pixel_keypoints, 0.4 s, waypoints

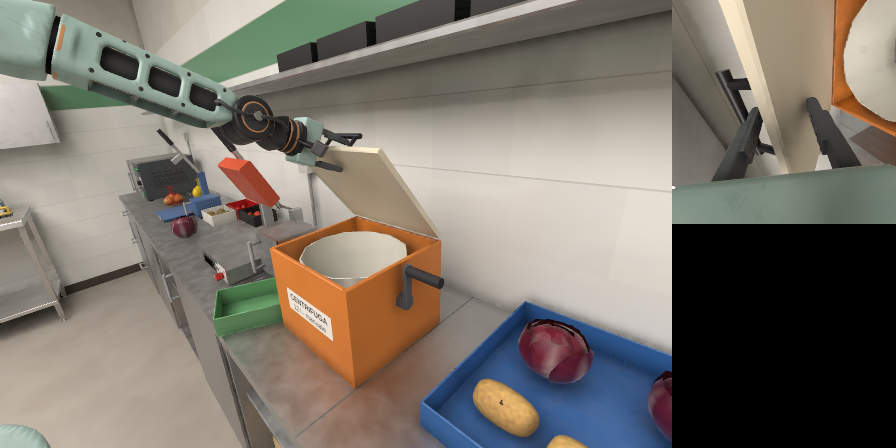R 16 -151 705, 75 12 65, -23 97 8, 50. Camera 562, -10 -93 -35

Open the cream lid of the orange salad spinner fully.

R479338520524325507520378519
